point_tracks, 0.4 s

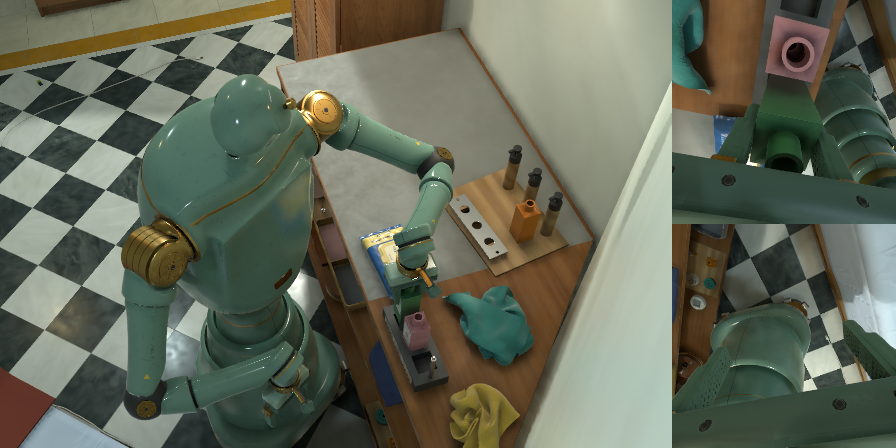R -111 423 1767, 1 61 79, -63 62 -46, 110. L 166 164 1728, 1 61 80, -96 24 -17, 46. Base. Camera 2423, -2 -61 -79
0: (284.4, 380.2, 1.672)
1: (305.8, 382.8, 1.797)
2: (269.3, 423.2, 1.737)
10: (410.4, 265.1, 1.632)
11: (393.5, 298.0, 1.722)
12: (420.3, 290.7, 1.733)
base: (0.000, 0.000, 0.000)

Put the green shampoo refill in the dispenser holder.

0: (284.3, 380.1, 1.672)
1: (305.8, 382.7, 1.798)
2: (269.2, 423.2, 1.737)
10: (410.3, 268.4, 1.646)
11: (395.7, 300.4, 1.737)
12: (418.1, 294.3, 1.746)
